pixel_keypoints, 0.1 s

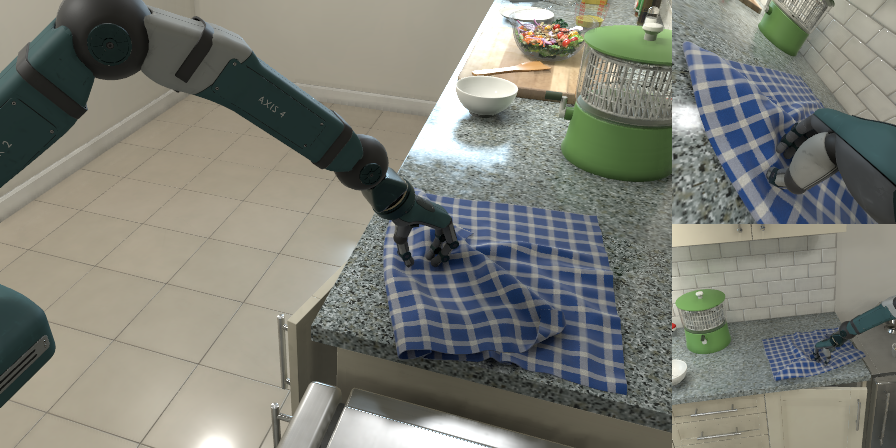R 137 55 1006, -1 80 60, 96 -16 22, 24, tips 15 29 123, 21 67 125, 4 69 125. Camera 1523, 1 -84 -55

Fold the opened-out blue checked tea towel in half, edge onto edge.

R579457502562549505582543503t501505499i500497499m500499500
